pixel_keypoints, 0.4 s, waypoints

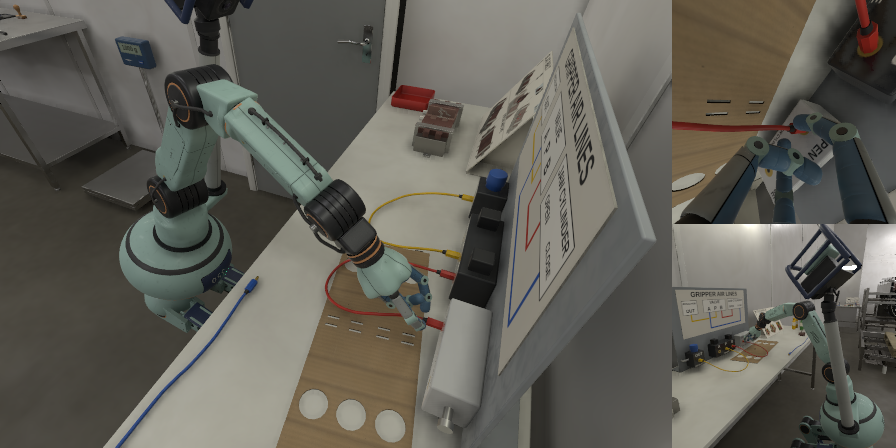R 144 164 640, 58 74 34, 72 -28 -64, 31, tips 0 29 102, 18 10 147, -18 11 147. Base. Camera 618, 1 -74 -67

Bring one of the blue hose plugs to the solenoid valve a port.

R475544469509601499529585521t500500500i500500500m500500500 B500500500
